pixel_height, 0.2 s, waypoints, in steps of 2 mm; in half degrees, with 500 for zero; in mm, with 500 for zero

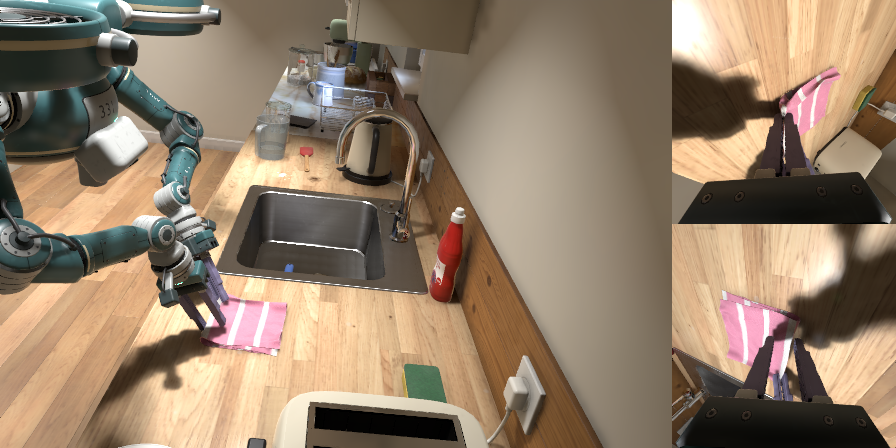R -170 636 800, 38 90 20, -92 38 1, 29. L -169 639 884, 53 74 -41, 81 -59 -1, 3. Camera 1576, 5 45 89, 99 -11 0

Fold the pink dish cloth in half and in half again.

R209321472506499523503 L220296468500500500497
